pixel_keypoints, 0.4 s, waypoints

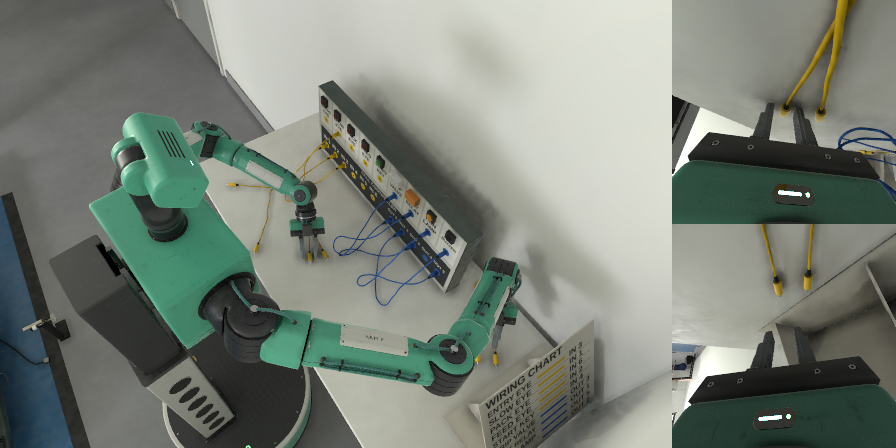R 415 326 1261, -9 96 27, 99 11 -7, 30. L -88 101 1523, 7 96 27, 99 -9 7, 29. Base. Camera 2127, 0 -57 -82

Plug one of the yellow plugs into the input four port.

R657616500 L470492500478543500466545500 B500500500
